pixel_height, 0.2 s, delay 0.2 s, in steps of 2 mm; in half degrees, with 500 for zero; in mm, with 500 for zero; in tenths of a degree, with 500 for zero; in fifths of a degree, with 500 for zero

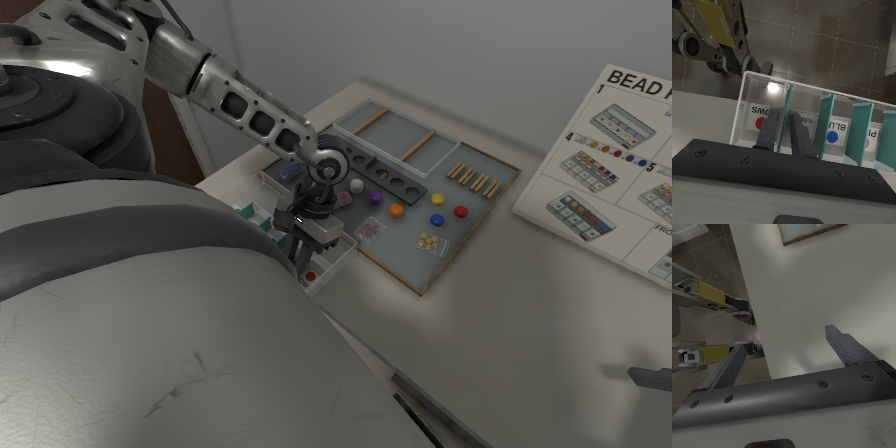R 309 398 40, -35 86 36, 71 0 70, 110. L -76 508 296, -30 90 -32, -73 0 68, 19. Base. Head 50 53. Camera 1341, 0 80 61, 100 0 0

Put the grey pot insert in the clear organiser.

R627421472 L292259423501500499501
